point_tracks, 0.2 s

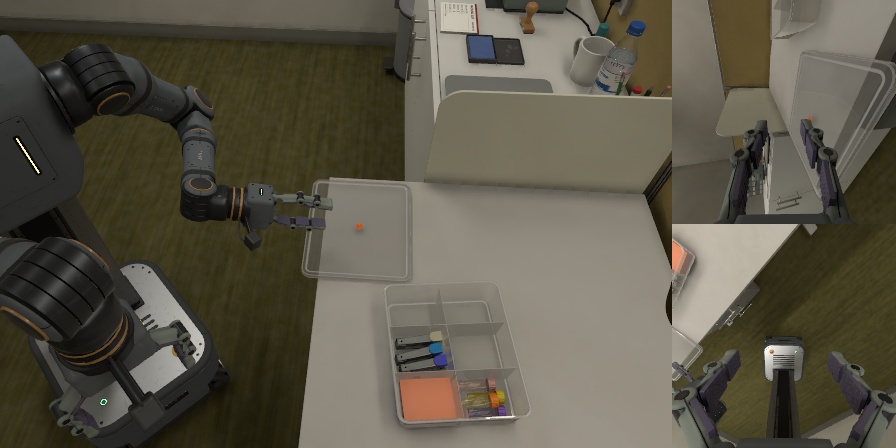R -220 190 602, 0 61 79, -76 52 -40, 106. L -32 -20 1036, 96 11 25, -26 67 70, 45. Camera 900, 0 -61 -79
0: (103.7, 346.2, 0.507)
1: (188.8, 357.1, 0.627)
2: (87.8, 428.7, 0.577)
10: (257.0, 205.6, 1.006)
11: (314.8, 223.8, 1.058)
12: (322.7, 201.2, 1.013)

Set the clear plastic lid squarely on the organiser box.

0: (103.7, 346.1, 0.507)
1: (188.8, 357.1, 0.627)
2: (87.8, 428.7, 0.577)
10: (244.3, 203.8, 1.034)
11: (305.4, 216.4, 1.070)
12: (307.0, 193.3, 1.023)
